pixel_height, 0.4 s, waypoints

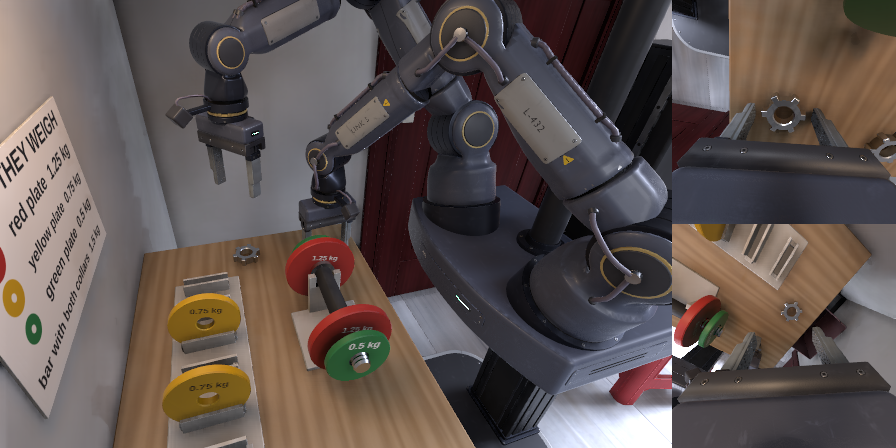R -168 325 596, 0 100 -1, -85 0 53, 76. L -3 506 646, 0 100 0, -91 0 -42, 76. Base. Camera 521, 2 57 82, 100 -4 0

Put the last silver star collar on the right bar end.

L325246016500500501443 B500500500
